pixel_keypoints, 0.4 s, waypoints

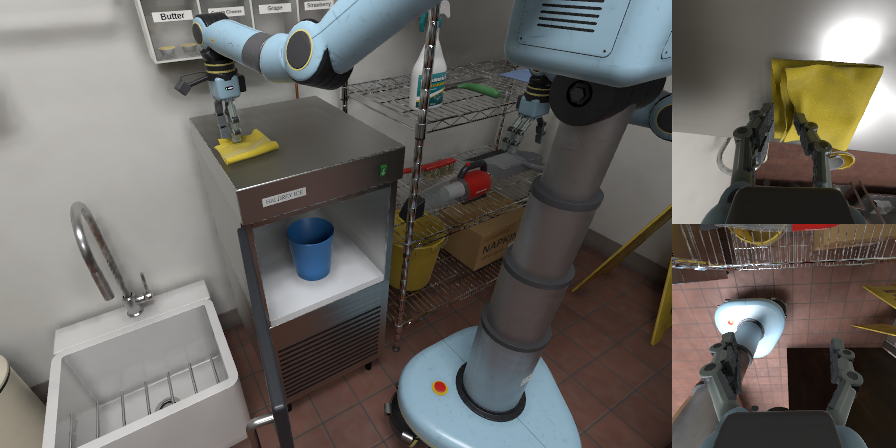R 534 -218 1055, 3 82 57, 88 -29 38, 104. L -252 -215 908, 2 82 57, 57 45 -68, 28. Camera 788, -2 -82 -58

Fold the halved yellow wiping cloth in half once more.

R697322500 L389274490404357483393345502
